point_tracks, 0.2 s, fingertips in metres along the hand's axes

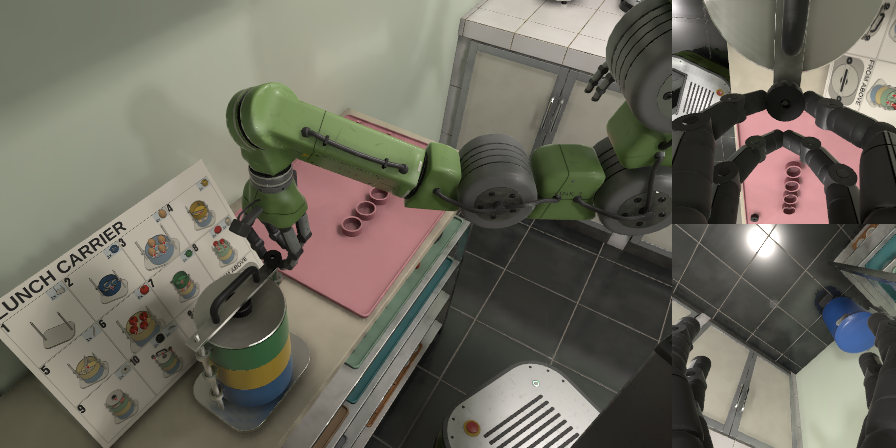R 689 -322 1227, 0 70 72, -99 8 -8, 126, tips 18 -74 147, 18 74 147, -18 74 147, -18 -74 147. L -90 42 815, -1 69 72, -85 -38 36, 22, tips 19 19 146, 18 -18 146, -18 -5 146, -18 4 146. Base. Camera 859, 0 -69 -72
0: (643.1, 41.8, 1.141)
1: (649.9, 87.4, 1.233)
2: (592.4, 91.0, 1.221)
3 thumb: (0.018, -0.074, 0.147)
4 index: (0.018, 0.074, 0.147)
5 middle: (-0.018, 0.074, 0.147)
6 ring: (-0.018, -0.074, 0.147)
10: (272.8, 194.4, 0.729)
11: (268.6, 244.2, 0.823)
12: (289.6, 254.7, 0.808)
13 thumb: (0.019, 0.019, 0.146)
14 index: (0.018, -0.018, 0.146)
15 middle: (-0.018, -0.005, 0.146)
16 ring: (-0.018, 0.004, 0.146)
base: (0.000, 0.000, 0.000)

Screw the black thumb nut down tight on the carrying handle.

0: (643.2, 41.8, 1.141)
1: (649.9, 87.5, 1.233)
2: (592.5, 91.0, 1.221)
10: (273.9, 194.8, 0.728)
11: (274.3, 245.8, 0.820)
12: (286.1, 254.0, 0.808)
13 thumb: (0.019, -0.004, 0.135)
14 index: (0.018, 0.016, 0.128)
15 middle: (-0.018, 0.029, 0.123)
16 ring: (-0.018, -0.030, 0.123)
